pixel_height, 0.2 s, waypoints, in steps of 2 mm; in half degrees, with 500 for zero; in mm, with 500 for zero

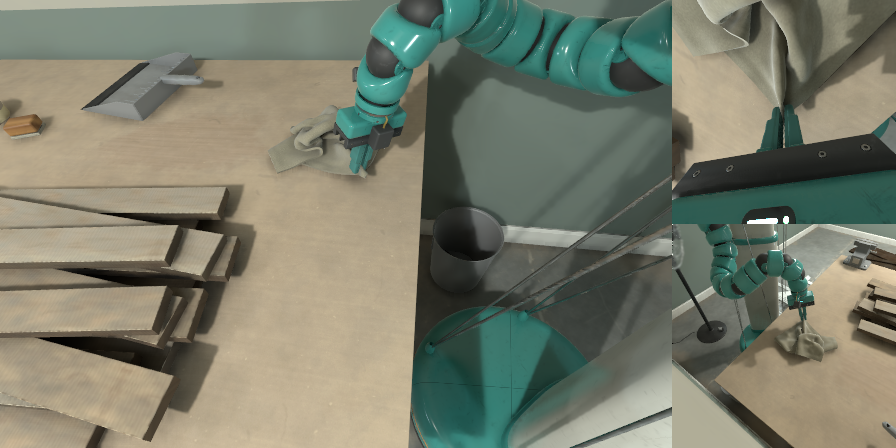R -1 462 499, -25 97 2, 85 21 48, 5. Camera 1318, -7 79 61, 100 9 0

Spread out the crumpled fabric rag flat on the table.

R361174422500498494495
